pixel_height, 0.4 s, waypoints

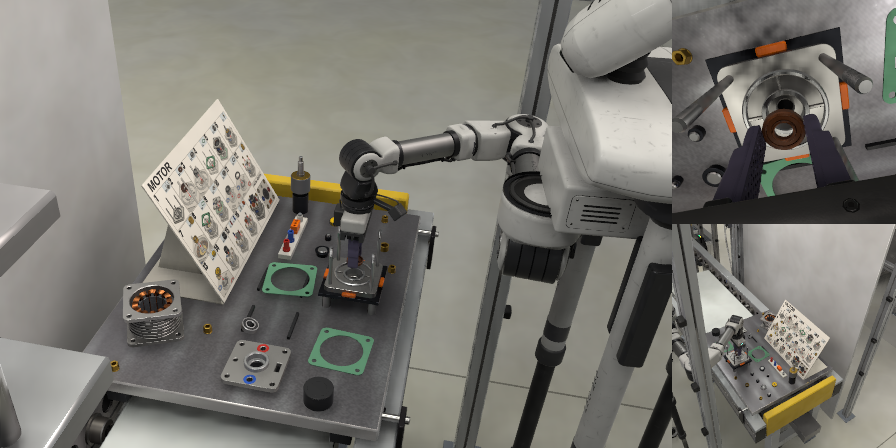R 69 864 1178, 0 100 0, -20 0 -98, 33. Base. Camera 965, 2 56 83, 100 -3 0

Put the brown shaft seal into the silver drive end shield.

R353262083500500500467 B500500500
